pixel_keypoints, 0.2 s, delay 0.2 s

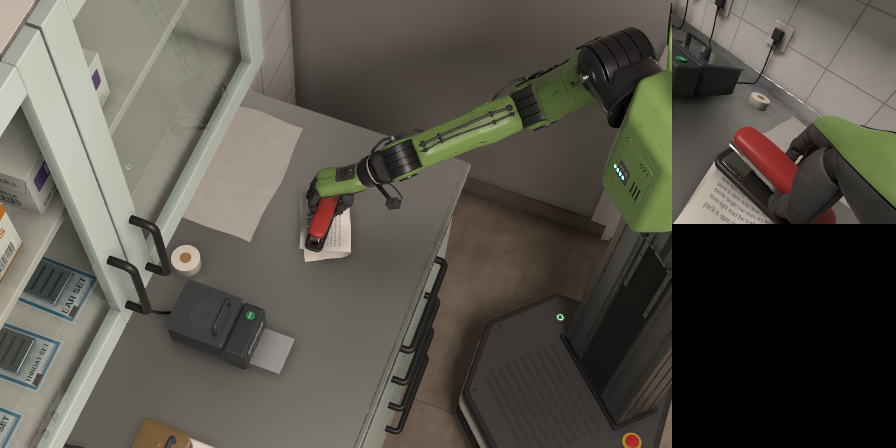R -24 -27 2287, -24 53 81, -97 -18 -18, 13, tips 15 29 123, 21 60 124, 3 54 126, -12 53 121. Camera 2065, 0 -47 -88

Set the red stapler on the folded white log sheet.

R497437507488487506478485507t499530488i500490497m503482489r500497499
